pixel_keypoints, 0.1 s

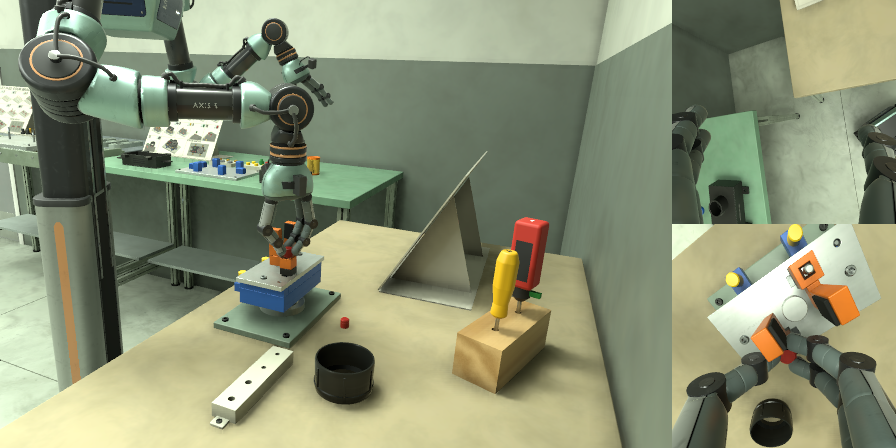R -85 38 834, -5 94 34, 80 -17 58, 4, tips 0 -11 145, 12 9 146, -12 11 146. L -68 -333 1412, 43 85 31, -55 51 -66, 126, tips 0 76 145, 12 -74 147, -12 -74 147. Base. Camera 418, 5 -96 -28

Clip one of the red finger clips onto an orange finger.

R451431500445534502454531498t500515493i500489496m500487495 L457271500t500500500
